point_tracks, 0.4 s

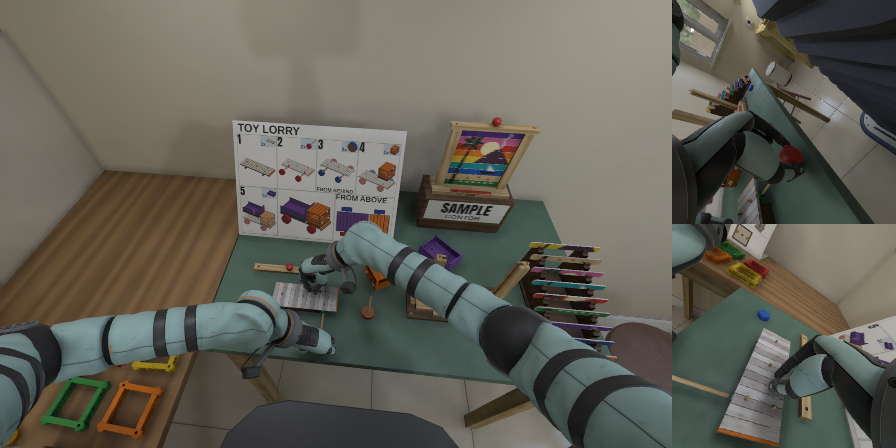R -54 150 716, -8 77 63, -93 -28 23, 0, tips 13 31 105, 14 47 105, 5 37 63. L -36 259 644, 2 49 87, -99 -8 7, 15, tips 13 -20 105, 13 -57 105, 6 -38 53. Base. Head 6 49. Camera 685, 0 -64 -77
0: (313.3, 250.9, 0.640)
1: (315.7, 289.6, 0.713)
2: (307.7, 286.8, 0.718)
3: (0.013, 0.031, 0.105)
4: (0.014, 0.047, 0.105)
5: (0.005, 0.037, 0.063)
10: (313.0, 338.1, 0.540)
11: (309.5, 347.0, 0.645)
12: (326.1, 348.7, 0.643)
13: (0.013, -0.020, 0.105)
14: (0.013, -0.057, 0.105)
15: (0.006, -0.038, 0.053)
base: (0.000, 0.000, 0.000)
head: (0.099, 0.849)

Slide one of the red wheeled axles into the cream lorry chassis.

0: (313.6, 251.6, 0.642)
1: (316.0, 290.2, 0.715)
2: (308.0, 287.4, 0.720)
3: (0.013, 0.031, 0.104)
4: (0.013, 0.047, 0.105)
5: (0.005, 0.036, 0.063)
10: (313.5, 334.2, 0.544)
11: (313.3, 344.1, 0.649)
12: (323.0, 345.1, 0.648)
13: (0.015, -0.034, 0.101)
14: (0.015, -0.043, 0.101)
head: (0.101, 0.849)
